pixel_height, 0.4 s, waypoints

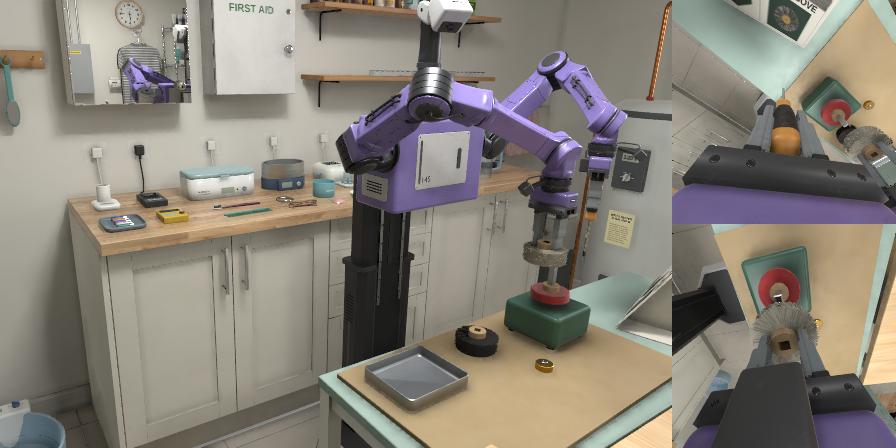R 509 391 1207, 0 100 0, 57 0 -82, 39. L 683 335 1371, 0 100 0, -43 0 -90, 30. Base. Camera 657, 1 29 96, 100 -2 0

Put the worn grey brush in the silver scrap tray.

R495268228500487500490 L592201322500500500491 B500500500
